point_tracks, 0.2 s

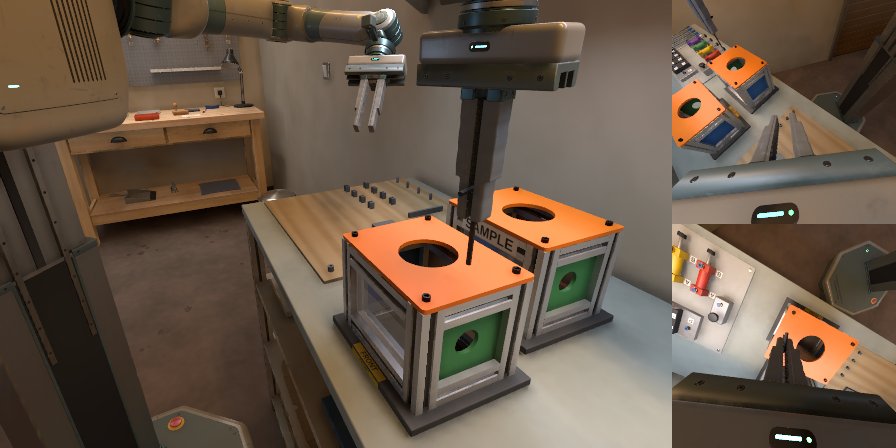R 144 -18 400, 4 91 41, -67 -28 69, 4. L 60 -209 809, -20 92 -32, -95 -10 30, 20. Base. Camera 422, -3 -91 -41
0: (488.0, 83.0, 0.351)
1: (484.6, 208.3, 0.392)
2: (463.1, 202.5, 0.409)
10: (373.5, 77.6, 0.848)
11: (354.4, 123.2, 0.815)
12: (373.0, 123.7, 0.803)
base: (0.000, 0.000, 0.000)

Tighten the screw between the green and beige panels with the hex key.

0: (502.9, 81.3, 0.356)
1: (496.5, 202.9, 0.403)
2: (476.3, 201.5, 0.409)
10: (373.5, 77.6, 0.848)
11: (354.5, 123.2, 0.816)
12: (373.1, 123.7, 0.803)
